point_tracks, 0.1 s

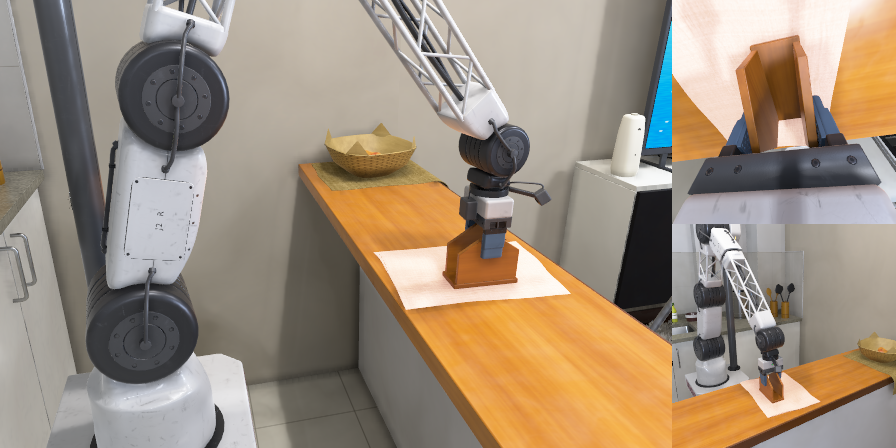R 278 38 1056, 0 93 37, 20 36 -91, 58. Camera 504, 0 -93 -37
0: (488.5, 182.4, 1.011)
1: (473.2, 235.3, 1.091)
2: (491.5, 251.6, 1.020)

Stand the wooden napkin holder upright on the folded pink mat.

0: (488.7, 182.4, 1.012)
1: (470.5, 232.6, 1.104)
2: (495.2, 254.5, 1.008)
